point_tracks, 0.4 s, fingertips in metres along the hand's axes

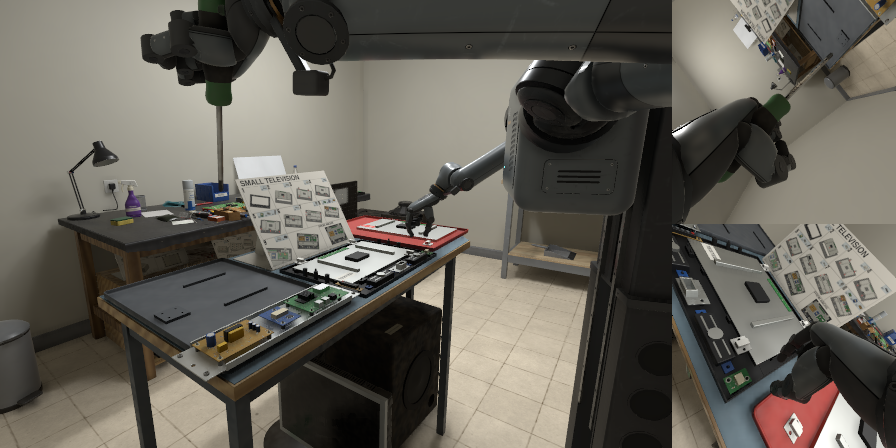R 280 28 1234, 1 98 22, -99 -2 14, 17, tips 16 23 124, 26 70 125, 6 44 75, -13 40 67. L -190 -164 363, -98 16 -9, 11 8 -99, 0, tips 23 -36 94, 25 -44 66, 6 -38 65, -13 -38 60. Base. Camera 370, -1 -98 -22
0: (418.9, 196.3, 1.208)
1: (423.1, 231.4, 1.231)
2: (411.9, 231.1, 1.236)
3 thumb: (0.016, 0.023, 0.124)
4 index: (0.026, 0.070, 0.125)
5 middle: (0.006, 0.044, 0.075)
6 ring: (-0.013, 0.040, 0.067)
10: (265.0, 45.8, 0.374)
11: (141.0, 56.1, 0.354)
12: (149.2, 63.3, 0.373)
13 thumb: (0.023, -0.036, 0.094)
14 index: (0.025, -0.044, 0.066)
15 middle: (0.006, -0.038, 0.065)
16 ring: (-0.013, -0.038, 0.060)
base: (0.000, 0.000, 0.000)

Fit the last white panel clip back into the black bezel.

0: (422.2, 195.8, 1.234)
1: (425.6, 229.8, 1.263)
2: (415.4, 230.3, 1.258)
3 thumb: (0.016, 0.023, 0.123)
10: (264.8, 45.4, 0.374)
11: (140.8, 55.8, 0.354)
12: (149.1, 63.0, 0.373)
14 index: (0.025, -0.045, 0.064)
15 middle: (0.006, -0.037, 0.060)
